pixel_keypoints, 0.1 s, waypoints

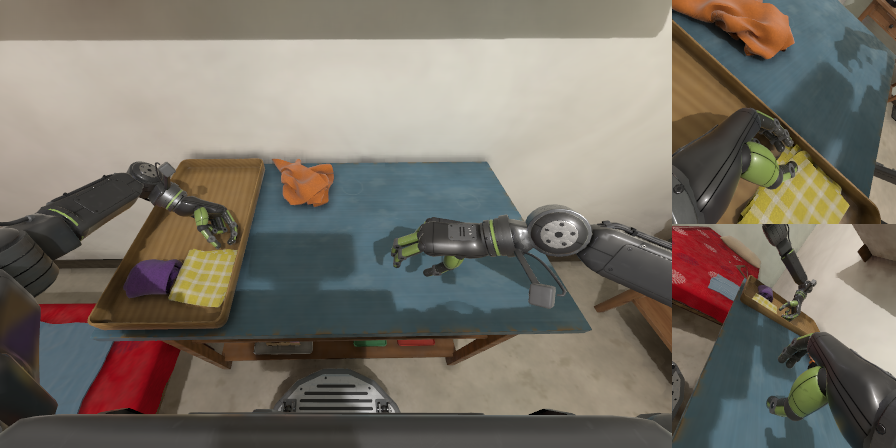R 153 82 490, -29 53 80, -92 -39 -8, 50, tips 15 14 124, 24 79 125, 6 80 125, -10 40 66, -22 39 59. L -285 44 634, 42 91 -1, -61 27 -75, 20, tips 15 -29 124, 24 -64 125, 7 -65 125, -10 -40 66, -21 -39 60. Base. Head 0 51. Camera 1328, 0 -62 -78

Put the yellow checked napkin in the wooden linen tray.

R617516500593571500558549499t500500500i500500500m500499500r500500499l500500500 L362442482372510478390503488t500501500i500499500m500499500r500500500l500500499 B500500500 E500499
